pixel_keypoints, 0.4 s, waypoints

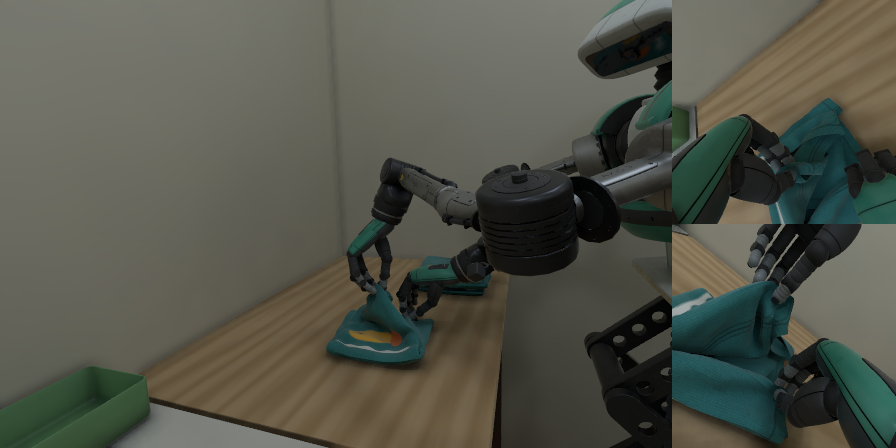R 161 193 882, -28 91 30, -86 -37 34, 0, tips 16 45 121, 21 58 125, 4 56 124, -12 54 122, -28 55 110. L 85 120 821, 28 96 7, 91 -24 -35, 1, tips 15 -40 123, 21 -56 125, 4 -57 124, -13 -53 122, -28 -55 109. Base. Camera 1160, -6 -99 -15

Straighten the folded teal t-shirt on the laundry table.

R591564504573640505565633505t501508497i499492497m500499499r500500500l500500500 L525503500545588501537591499t502484493i499510496m500503499r500500500l500500500 B500500500
